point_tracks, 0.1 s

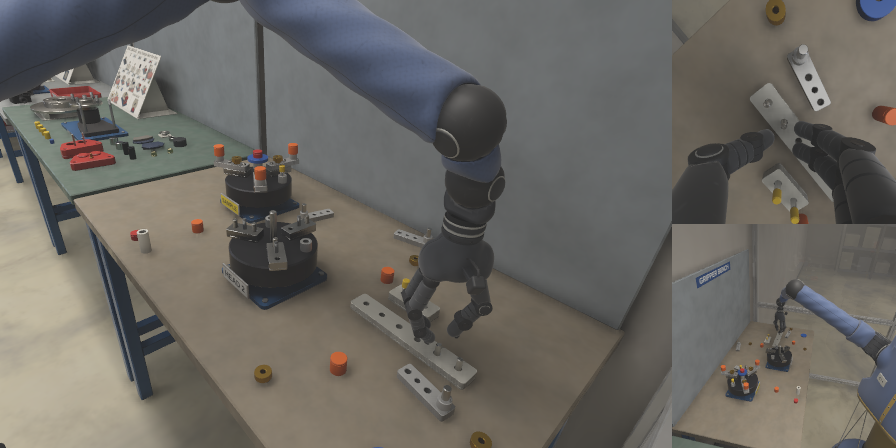R 175 170 690, -5 87 48, -100 -3 -6, 24, tips 0 -24 176, 15 22 178, -15 22 178. Base. Camera 540, 5 -88 -48
0: (453.4, 265.8, 0.632)
1: (452.8, 325.4, 0.691)
2: (426.8, 325.1, 0.688)
3: (0.000, -0.024, 0.176)
4: (0.015, 0.022, 0.178)
5: (-0.015, 0.022, 0.178)
base: (0.000, 0.000, 0.000)

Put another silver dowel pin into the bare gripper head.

0: (451.1, 274.1, 0.640)
1: (448.1, 332.2, 0.699)
2: (427.7, 331.9, 0.697)
3: (0.000, -0.020, 0.176)
4: (0.015, 0.018, 0.178)
5: (-0.015, 0.019, 0.178)
